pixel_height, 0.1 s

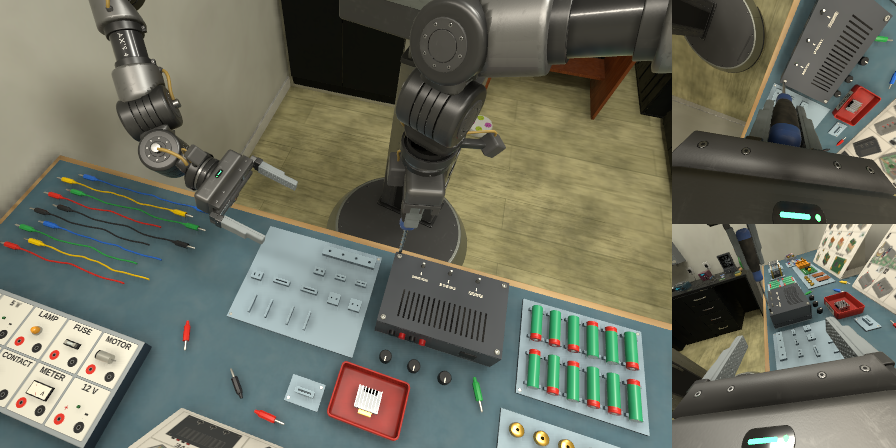R -114 552 372, 89 25 -38, -40 0 -92, 110. L 109 499 332, 0 100 0, -10 0 -100, 29. Base. Camera 719, -1 85 53, 100 2 0

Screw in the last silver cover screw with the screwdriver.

R274208167 L411211215500500500471 B500500500
